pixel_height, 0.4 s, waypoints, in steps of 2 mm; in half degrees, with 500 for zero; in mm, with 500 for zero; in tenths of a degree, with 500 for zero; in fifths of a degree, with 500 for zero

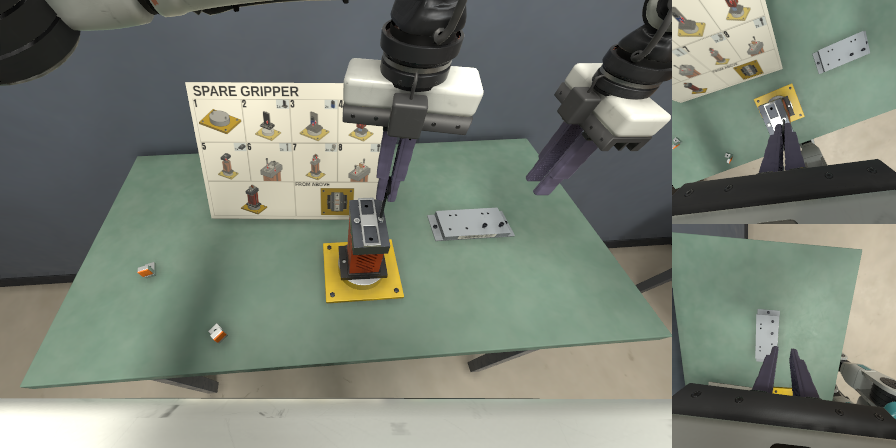R 351 346 338, 0 100 0, 0 0 -100, 22. L 74 299 275, 0 100 0, 99 0 -17, 4. Base. Head 0 54. Camera 1358, 0 81 58, 100 0 0

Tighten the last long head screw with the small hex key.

R539180506 L387189529500402499496 B500500500 E500500
